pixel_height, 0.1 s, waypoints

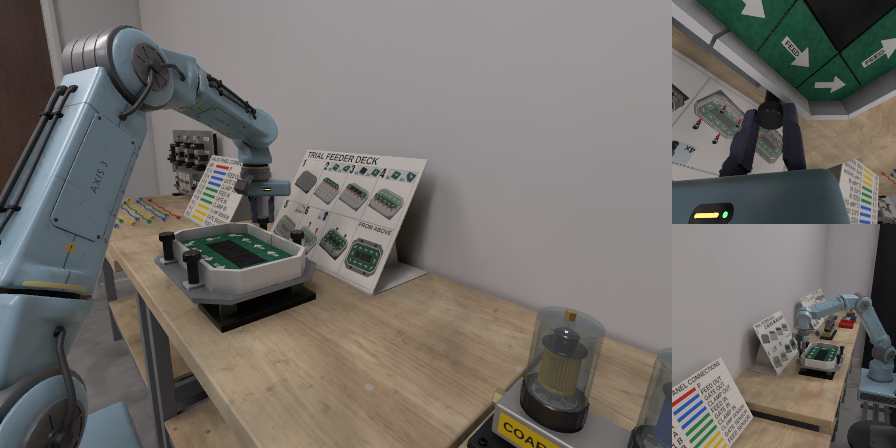R -180 195 787, 0 100 0, -99 0 -13, 26. Base. Camera 315, 1 26 97, 100 -2 0

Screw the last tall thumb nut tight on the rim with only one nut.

R259215120499604499474 B500499500
